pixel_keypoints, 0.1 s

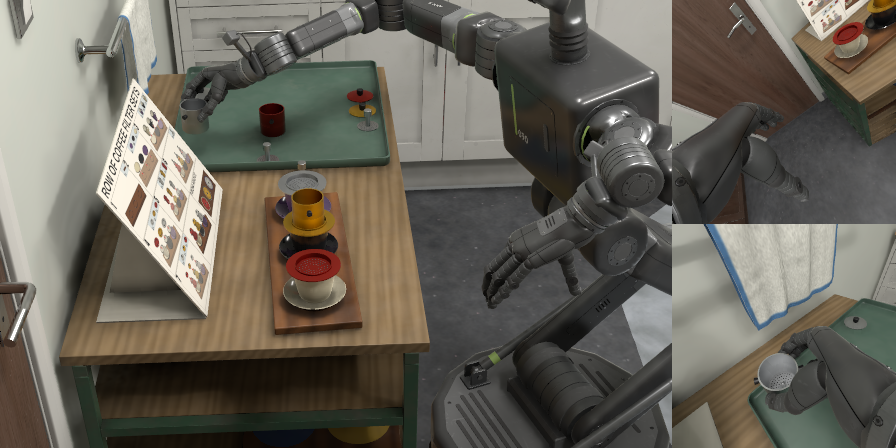R -303 -246 2148, -58 81 8, -55 -46 70, 52, tips 15 9 124, 24 76 125, 6 77 125, -10 43 56, -22 42 51. L 274 91 1394, 3 83 56, 100 -3 0, 96, tips 15 12 123, 21 -106 124, 4 -106 125, -13 -107 122, -28 -104 102. Base. Camera 1099, -2 -83 -56

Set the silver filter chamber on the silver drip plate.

R397258491375336492360322486t501513499i499493499m500494499r500500500l500500500 L702488500736594500653597500 B500500500
